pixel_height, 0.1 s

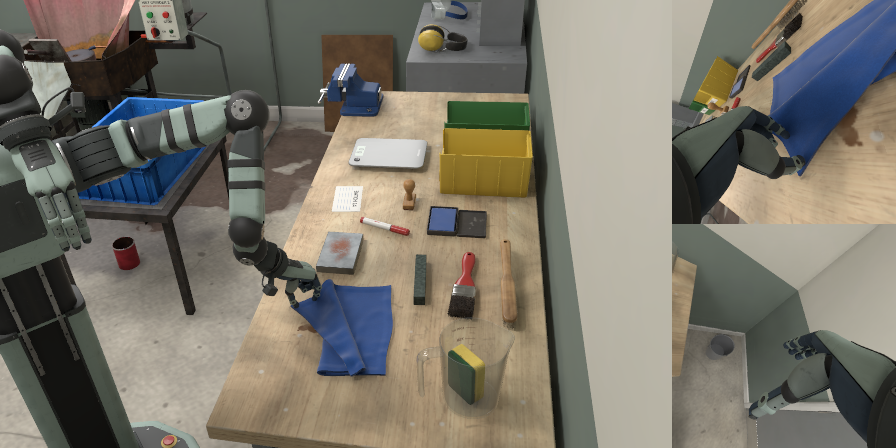R -396 488 744, 0 100 0, 55 0 -83, 81, tips 13 -10 103, 18 89 104, 3 90 105, -11 90 102. L -136 961 1098, 0 100 0, -89 0 -45, 18, tips 13 -18 104, 13 -61 105, 5 -37 62, -8 -34 55. Camera 980, -4 57 82, 100 7 0

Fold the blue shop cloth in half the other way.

R071221492500500500500 L305302011499500500501t500500500m500500500r500500499
